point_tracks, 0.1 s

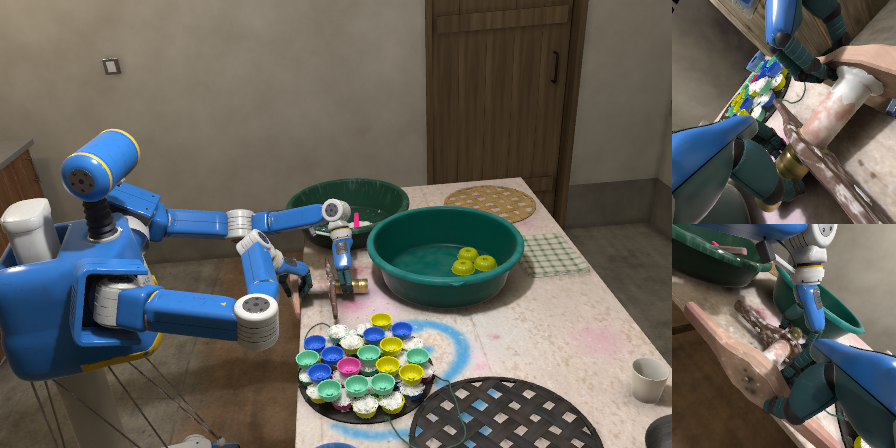R -112 196 1722, 4 83 55, 97 -17 18, 15, tips 18 25 125, 22 55 126, 5 54 125. L 30 182 1777, 18 87 46, -8 -45 89, 38, tips 15 -20 124, 21 -73 125, 4 -73 125. Base. Camera 1007, -8 -89 -45
0: (292.8, 257.7, 1.656)
1: (290.2, 292.1, 1.719)
2: (302.2, 289.8, 1.725)
3: (0.018, 0.025, 0.125)
4: (0.022, 0.055, 0.126)
5: (0.005, 0.054, 0.125)
10: (337.9, 249.8, 1.722)
11: (344.3, 278.8, 1.803)
12: (346.2, 289.4, 1.751)
13: (0.015, -0.020, 0.124)
14: (0.021, -0.073, 0.125)
15: (0.004, -0.073, 0.125)
base: (0.000, 0.000, 0.000)

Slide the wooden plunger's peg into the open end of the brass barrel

0: (294.5, 257.3, 1.656)
1: (294.5, 291.3, 1.720)
2: (301.4, 289.9, 1.724)
3: (0.022, 0.061, 0.110)
4: (0.019, 0.033, 0.115)
5: (0.005, 0.043, 0.119)
10: (337.8, 249.6, 1.721)
11: (344.4, 279.9, 1.796)
12: (345.8, 287.8, 1.758)
13: (0.018, -0.054, 0.113)
14: (0.020, -0.050, 0.118)
15: (0.005, -0.060, 0.121)
